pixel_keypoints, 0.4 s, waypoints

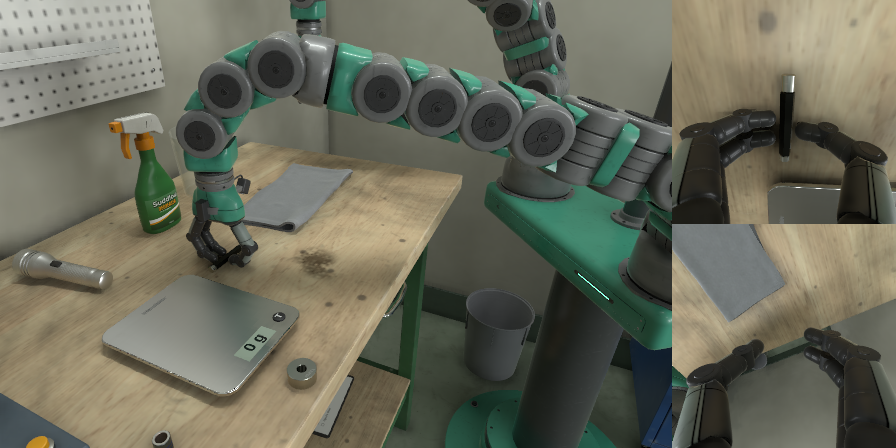R -62 -316 1114, 1 88 47, -66 -35 66, 44, tips 0 -31 146, 12 30 147, -12 30 147. L -193 66 774, -1 87 49, 89 23 -40, 18, tips 0 20 129, 12 -16 130, -12 -16 130. Camera 422, -1 -88 -48

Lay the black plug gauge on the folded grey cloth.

R473235500484314498466308502t500500500i500500500m500500500 L382463501395559504384552498t500494501i500508500m500508500
